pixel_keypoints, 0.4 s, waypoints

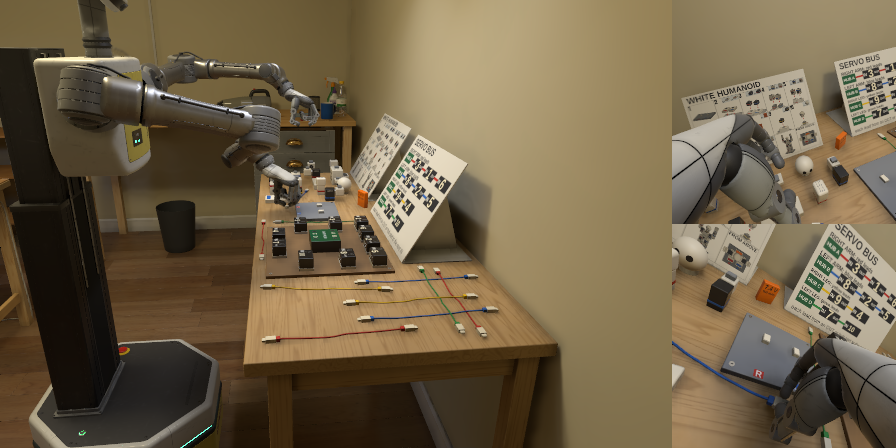R -165 -61 1587, -1 94 35, 98 8 -17, 0, tips 18 40 122, 20 63 123, 7 47 73, -11 45 64. L -121 -376 1800, 4 100 -8, -99 3 -11, 16, tips 16 -28 122, 18 -74 123, 7 -47 80, -11 -43 71. Base. Camera 1285, 1 -94 -35

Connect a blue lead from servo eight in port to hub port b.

R455383484453437484459438484t501515494i502484492m500501498r500501499 L466306500463352500472352500t500500499i500500500m500500500r500500501 B500500500
